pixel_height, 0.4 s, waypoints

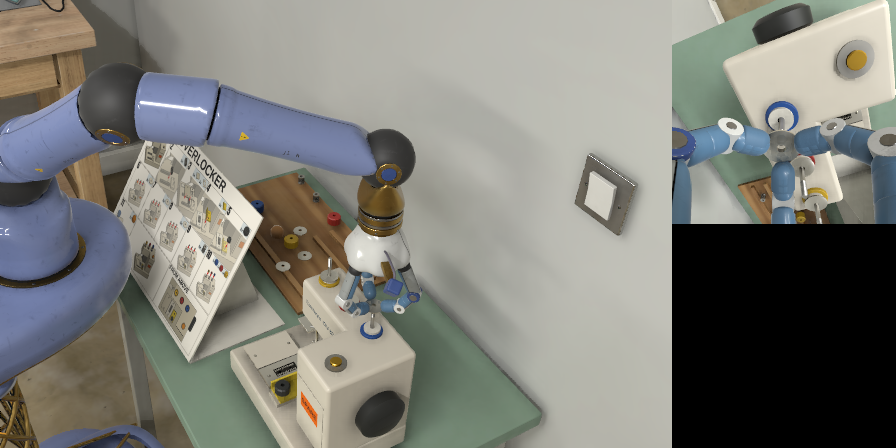R 83 777 825, 0 100 0, -94 0 34, 21, tips 0 -20 133, 16 8 133, -16 8 133. Base. Camera 1037, 2 61 79, 100 -4 0

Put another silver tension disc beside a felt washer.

R371317236500500500485t500505497i492496495m506494495
